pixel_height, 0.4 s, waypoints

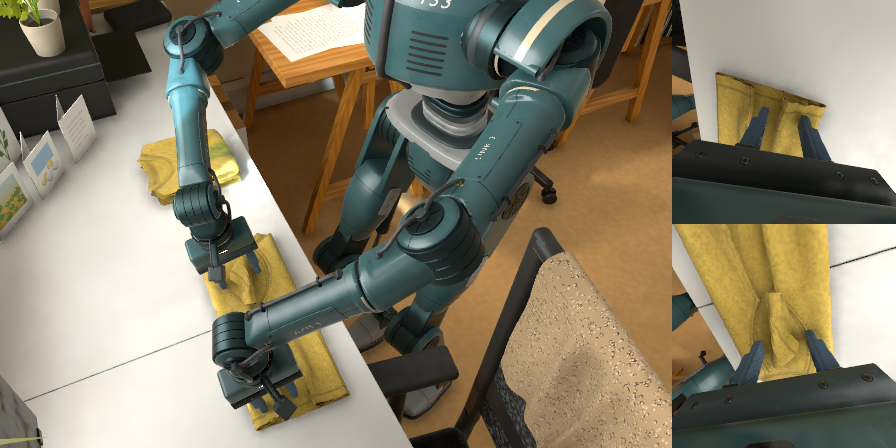R -171 895 665, 19 98 8, -90 21 -38, 58. L -85 901 426, 19 98 8, -90 21 -39, 42. Base. Camera 931, 1 75 66, 100 -1 0

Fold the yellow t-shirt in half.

R297249046500500501500 L309378038500500500500 B500500500
